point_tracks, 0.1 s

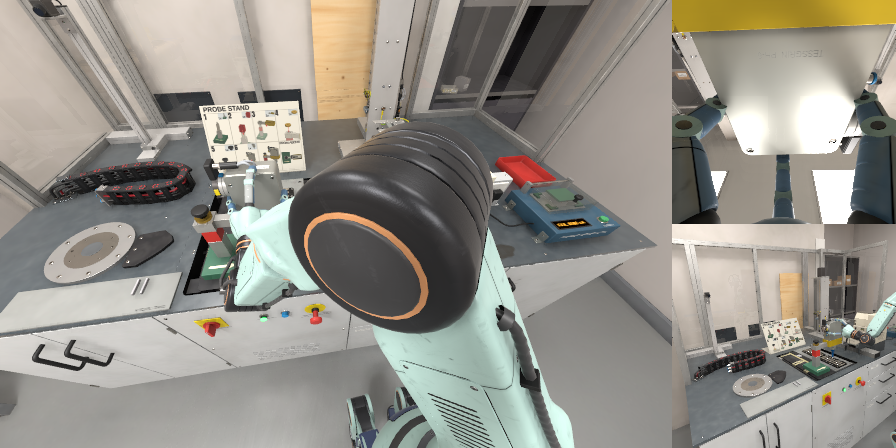R -191 -90 538, -14 -84 53, -83 -20 -52, 113, tips 0 -69 147, 70 41 146, -38 20 152. Base. Camera 1497, 0 -67 -74
0: (252.6, 227.9, 0.475)
1: (281.8, 192.7, 0.573)
2: (225.5, 177.0, 0.503)
3: (0.000, -0.069, 0.147)
4: (0.070, 0.041, 0.146)
5: (-0.038, 0.020, 0.152)
base: (0.000, 0.000, 0.000)

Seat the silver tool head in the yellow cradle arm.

0: (253.4, 229.1, 0.477)
1: (279.6, 192.9, 0.571)
2: (229.8, 179.0, 0.508)
3: (0.000, -0.037, 0.146)
4: (0.031, 0.013, 0.151)
5: (-0.031, 0.017, 0.151)
